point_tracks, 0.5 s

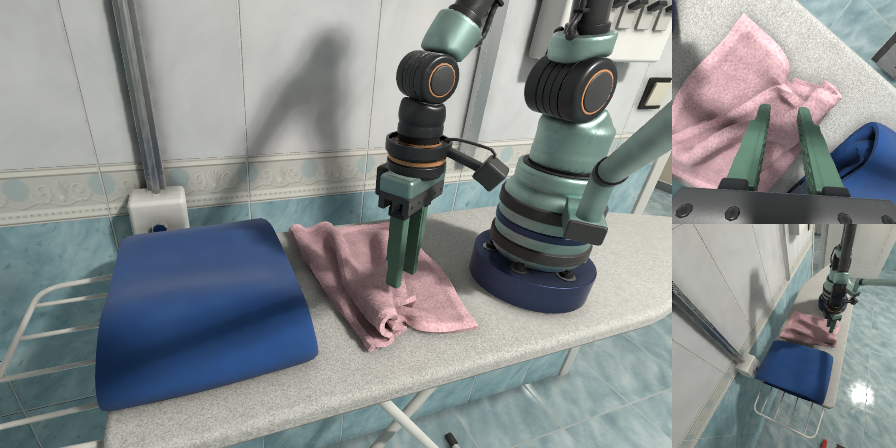R 84 59 502, -2 87 48, -64 36 -68, 28. Camera 1244, 5 -88 -47
0: (412.4, 181.9, 0.443)
1: (410.9, 261.2, 0.518)
2: (391.2, 277.8, 0.485)

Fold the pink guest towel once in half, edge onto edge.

0: (411.8, 180.3, 0.445)
1: (414.5, 260.4, 0.518)
2: (387.4, 274.6, 0.490)
